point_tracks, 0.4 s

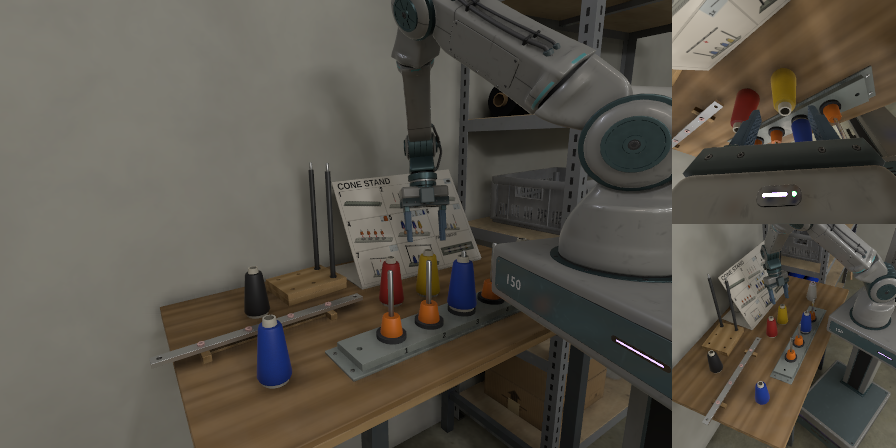R 219 30 906, 5 100 -7, 100 -5 -2, 68. Base. Camera 392, -5 -97 -23
0: (422.1, 186.6, 0.914)
1: (407.1, 236.4, 0.907)
2: (443.3, 234.7, 0.905)
base: (0.000, 0.000, 0.000)

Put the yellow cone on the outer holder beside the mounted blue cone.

0: (422.1, 189.7, 0.912)
1: (407.3, 239.6, 0.904)
2: (443.5, 237.8, 0.902)
